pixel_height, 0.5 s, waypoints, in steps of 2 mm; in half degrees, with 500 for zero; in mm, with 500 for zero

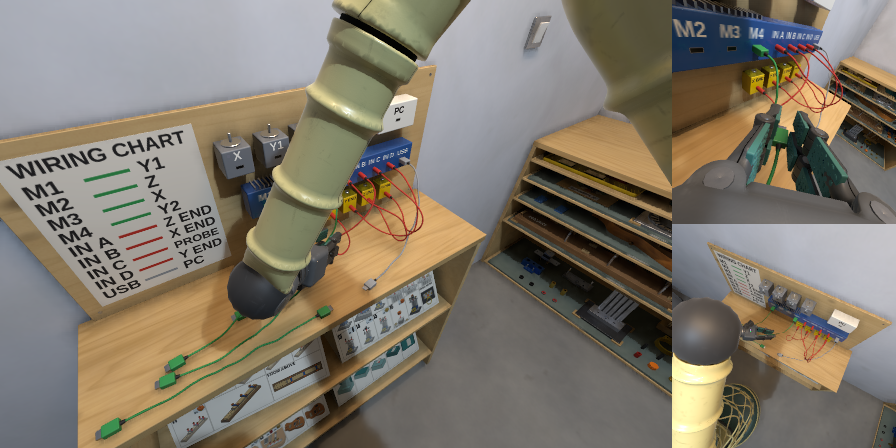R -15 433 455, 38 42 82, 91 0 -42, 19. Camera 1387, 0 64 77, 100 -1 0

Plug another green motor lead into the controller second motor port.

R326212499507435498481
